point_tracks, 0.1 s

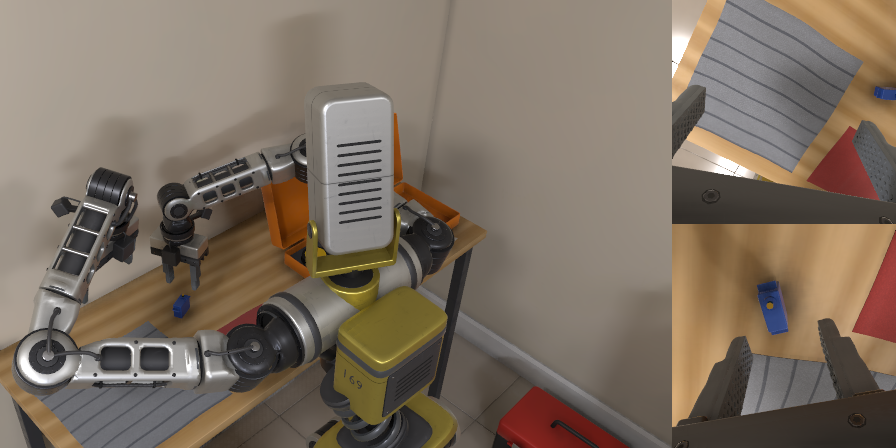R -331 121 1619, -5 79 61, 95 23 -22, 50. L -413 92 1343, -24 71 66, 44 -53 73, 110. Base. Camera 1208, 6 -79 -61
0: (177.4, 235.6, 1.546)
1: (167.2, 274.9, 1.627)
2: (196.4, 283.0, 1.611)
10: (106.8, 227.4, 1.263)
11: (127.3, 254.3, 1.390)
12: (79.1, 296.4, 1.296)
base: (0.000, 0.000, 0.000)

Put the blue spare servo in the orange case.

0: (177.5, 235.3, 1.546)
1: (168.4, 275.0, 1.626)
2: (195.1, 282.4, 1.612)
10: (106.7, 227.2, 1.263)
11: (127.3, 254.1, 1.390)
12: (79.0, 296.2, 1.296)
